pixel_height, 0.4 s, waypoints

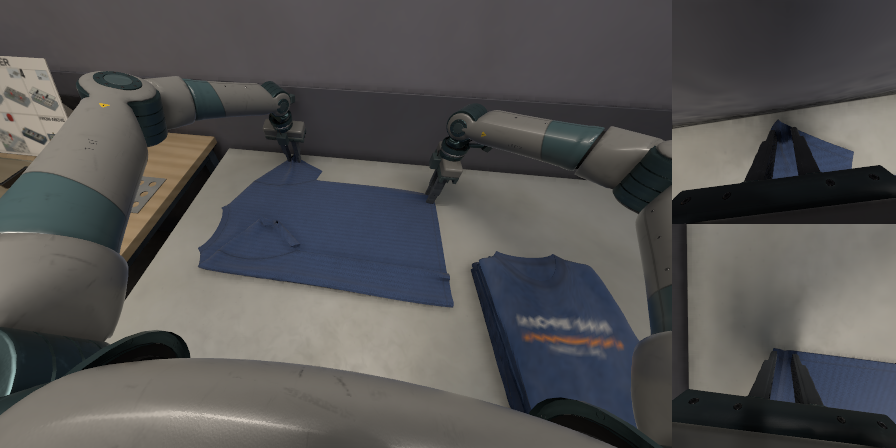R 317 555 517, 0 100 0, -15 0 -99, 26. L -162 552 715, 4 97 26, 99 0 -15, 27. Base. Camera 569, 0 81 59, 100 0 0

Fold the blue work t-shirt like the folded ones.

R429197012500500500491 L293157015500500500490 B500500500
